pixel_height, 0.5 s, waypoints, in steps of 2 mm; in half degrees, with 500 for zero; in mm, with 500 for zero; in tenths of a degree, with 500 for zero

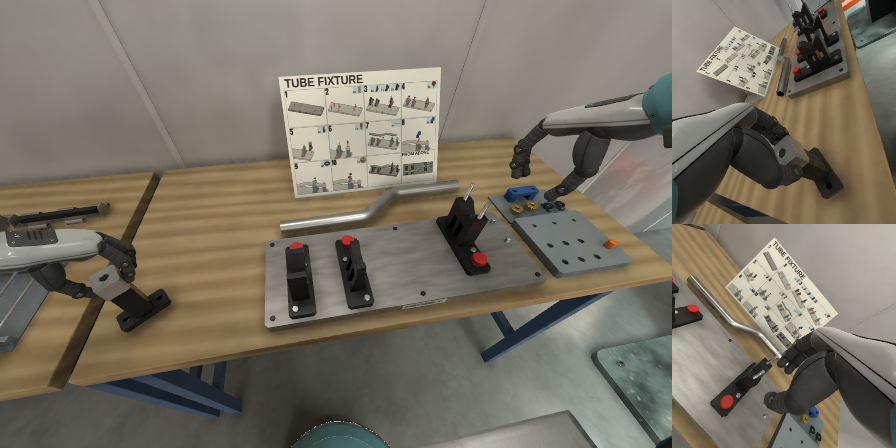R 300 240 301, 0 100 0, -33 0 94, 40, tips 15 19 124, 21 74 125, 4 74 125. L -366 369 204, 0 100 0, -70 0 -72, 30, tips 15 -24 124, 24 -69 126, 6 -69 125. Base. Camera 1337, 0 75 67, 100 0 0

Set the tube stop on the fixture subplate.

R536180549t500500500i500500500m500500500 L054240538500500500485t502475492i498515496m499511496 B500500500
